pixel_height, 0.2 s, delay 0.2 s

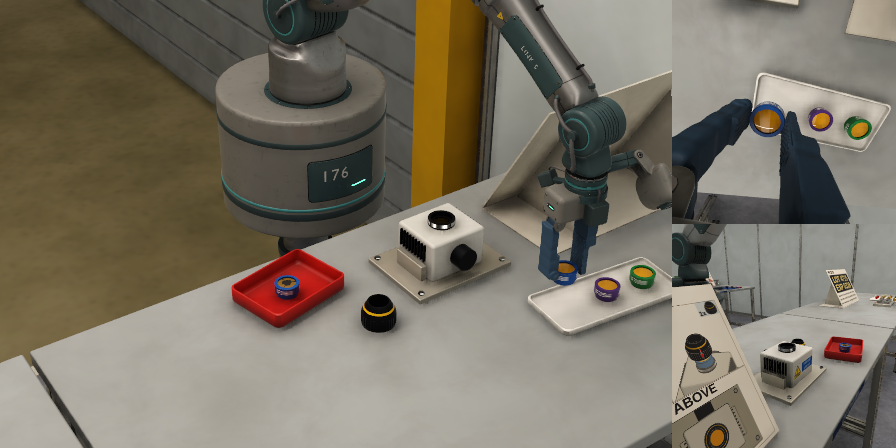R 369 995 1418, 0 100 0, 91 0 41, 40. Base. Camera 1082, -1 54 84, 100 1 0

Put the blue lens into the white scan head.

R536241132501500500492 B500500500
